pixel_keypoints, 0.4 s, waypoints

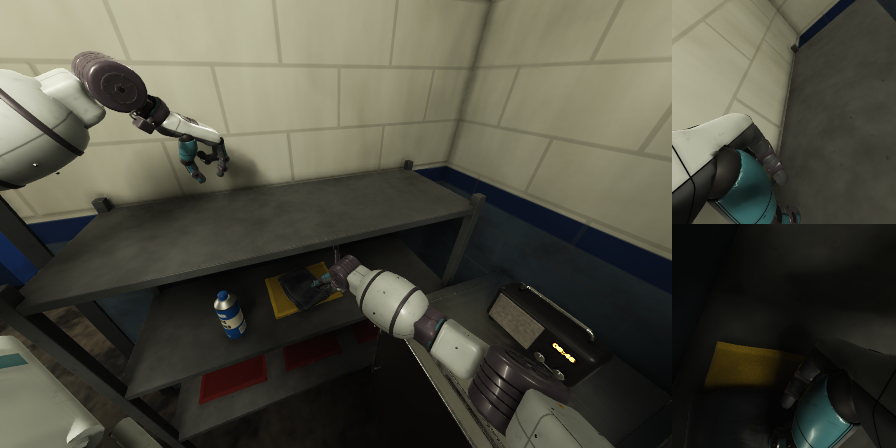R -67 253 909, -77 35 53, 63 39 67, 16, tips 21 33 153, 23 84 155, 9 54 92. L -346 -140 618, -16 69 70, -65 46 -60, 16, tips 22 -33 153, 23 -84 155, 9 -54 93. Head 25 33. Camera 1563, 0 -84 -54

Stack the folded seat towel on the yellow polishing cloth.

R506581500481590505484591496t500501500i500498500m499501501 L363359500t500500500i500500500m500500500
